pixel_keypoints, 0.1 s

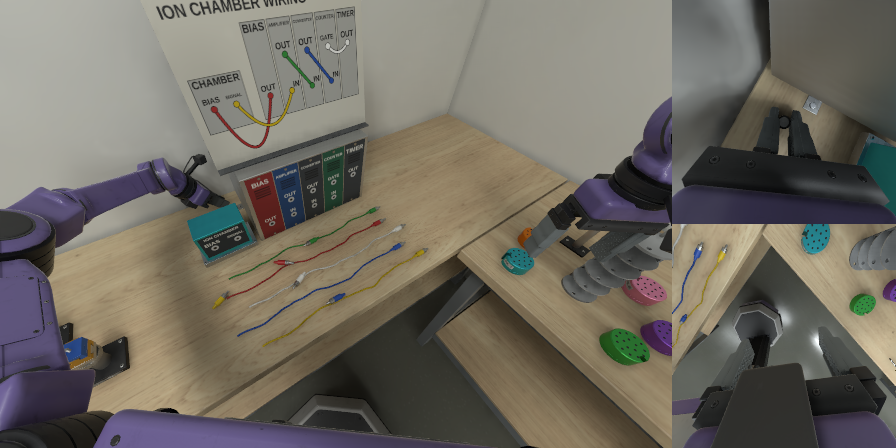R 367 39 401, 0 64 77, 100 6 -5, 94. L -368 -70 816, 34 23 91, 77 49 -41, 17. Base. Camera 604, 0 -64 -77

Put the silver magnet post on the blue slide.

R797453500 L353446498387468503383464494 B500500500
